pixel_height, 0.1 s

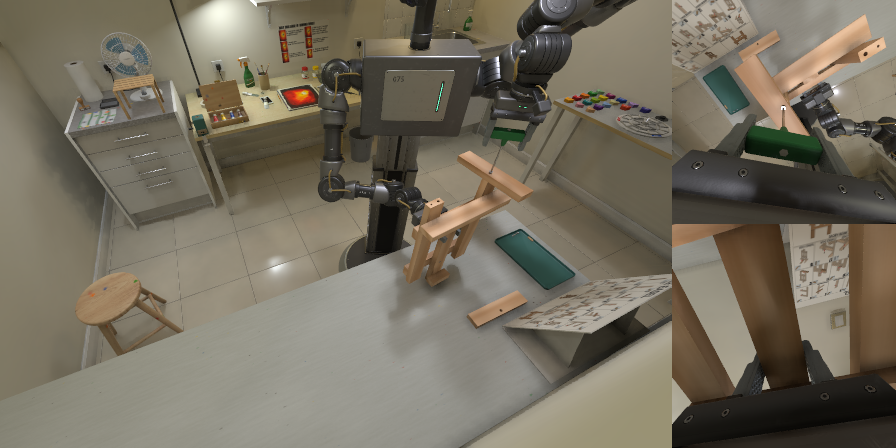R 345 724 633, 49 -1 -87, 87 0 49, 48. L 420 429 685, -1 100 0, -96 -1 28, 75. Base. Camera 975, -1 73 69, 100 2 0

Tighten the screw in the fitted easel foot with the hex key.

R449235246501499501490 L502143545500561501490 B500500500
